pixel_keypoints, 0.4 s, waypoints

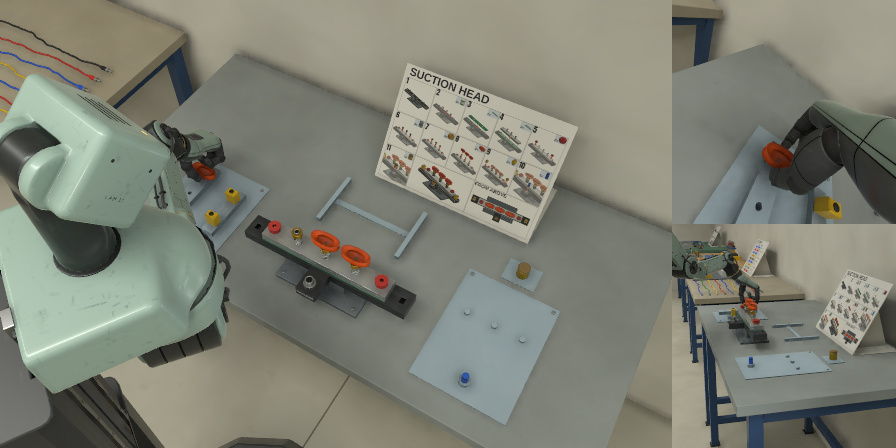R -338 -140 1695, 4 59 81, 54 -69 48, 18, tips 19 30 148, 20 83 150, 8 52 89, -13 49 80. Base. Camera 1326, -4 -59 -81

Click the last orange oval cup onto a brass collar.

R358369500365420503370413497t500505499i500495500m500500501r500500500 B500500500
